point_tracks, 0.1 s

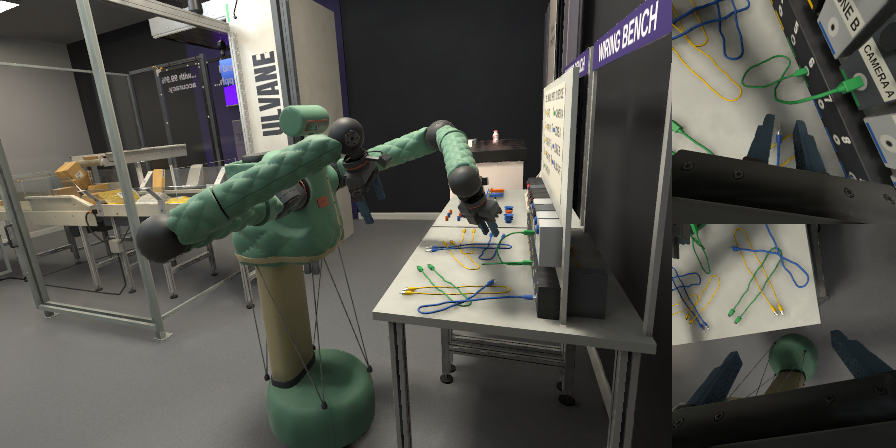R 105 -46 1017, 38 81 45, -35 58 -74, 110. L 474 23 1164, 55 68 49, 55 16 -82, 24. Base. Camera 1374, -10 -97 -24
0: (358.0, 166.8, 0.963)
1: (380.3, 193.3, 1.065)
2: (367.2, 219.6, 0.969)
10: (475.3, 202.9, 1.105)
11: (495.9, 231.6, 1.146)
12: (483.2, 229.1, 1.182)
base: (0.000, 0.000, 0.000)

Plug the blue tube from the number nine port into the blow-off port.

10: (480.2, 224.8, 1.097)
11: (498.2, 251.6, 1.149)
12: (484.1, 249.2, 1.181)
